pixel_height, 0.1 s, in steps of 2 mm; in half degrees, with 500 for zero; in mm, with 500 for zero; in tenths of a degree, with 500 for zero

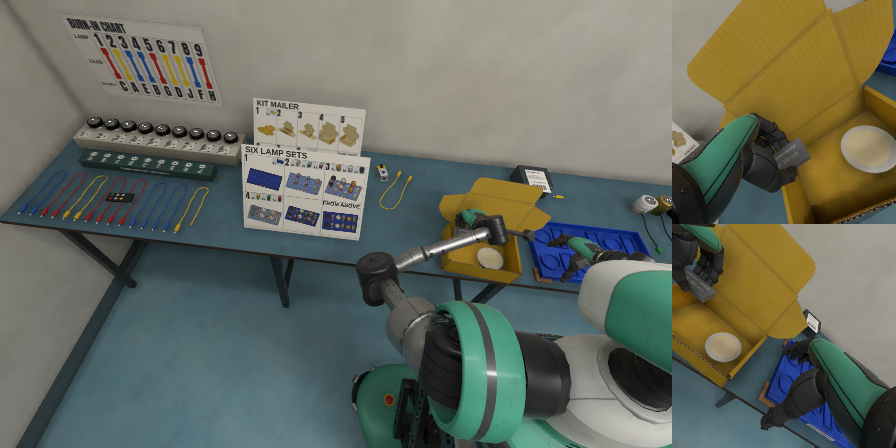R 699 783 438, 0 100 8, 6 -8 99, 96, tips 15 -10 124, 21 103 125, 4 103 125, -13 104 121, -28 102 103. L 475 821 557, 1 100 8, -19 8 -98, 31, tips 15 -24 124, 21 -69 126, 4 -69 125, -12 -69 121, -28 -65 109. Base. Camera 1746, 4 82 58, 100 -5 0

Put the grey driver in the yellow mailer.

R557260481t500501500i500500500m500500500r500500500l500500500 L471231458502502499485t501480495i500510498m500505498r500501500l500500500 B500500500
